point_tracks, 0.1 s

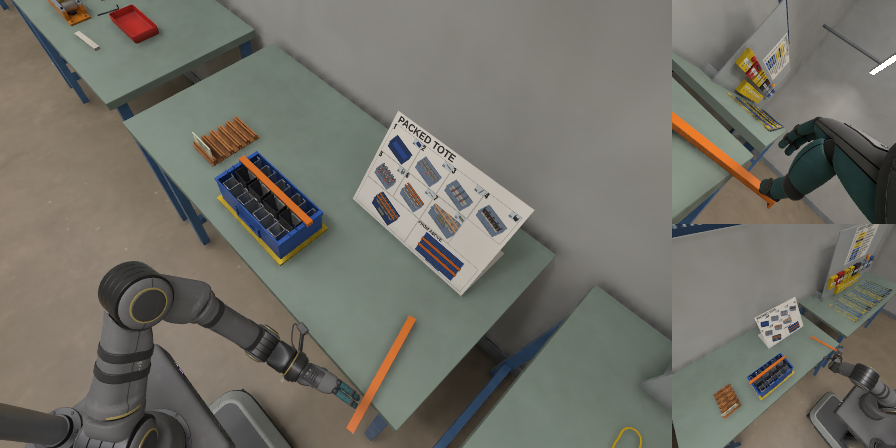R 21 371 900, 55 62 56, 64 11 -76, 45, tips 13 10 104, 18 69 105, 4 68 105. Base. Camera 1031, 0 -52 -85
0: (312.8, 369.5, 0.833)
1: (335.0, 386.7, 0.925)
2: (354.8, 399.5, 0.875)
3: (0.013, 0.010, 0.104)
4: (0.018, 0.069, 0.105)
5: (0.004, 0.068, 0.105)
base: (0.000, 0.000, 0.000)

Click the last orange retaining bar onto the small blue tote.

0: (327.1, 364.3, 0.824)
1: (340.2, 379.4, 0.924)
2: (362.4, 393.4, 0.881)
3: (0.013, 0.011, 0.104)
